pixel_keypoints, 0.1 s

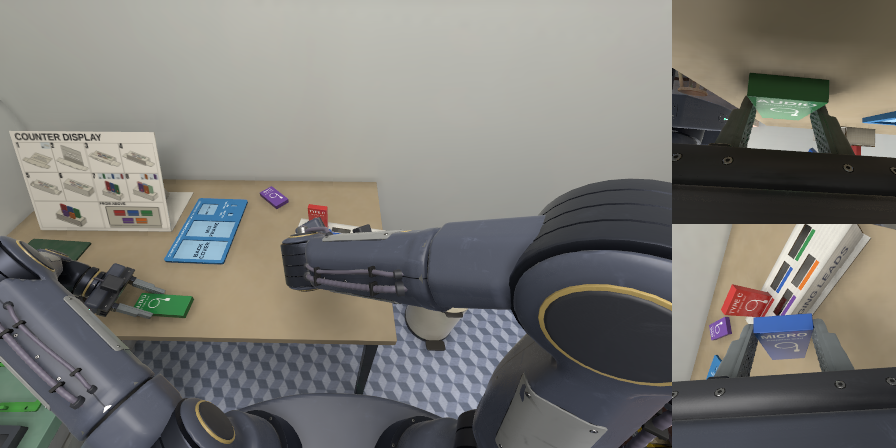R -17 42 616, 11 -5 99, 47 88 -1, 52. L -463 200 699, 79 46 41, 7 -73 68, 52. Base. Head 2 47. Camera 1467, 0 -68 -73

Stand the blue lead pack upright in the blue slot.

R485527513485501511502535510 L264590500324599496311634504 B500500500
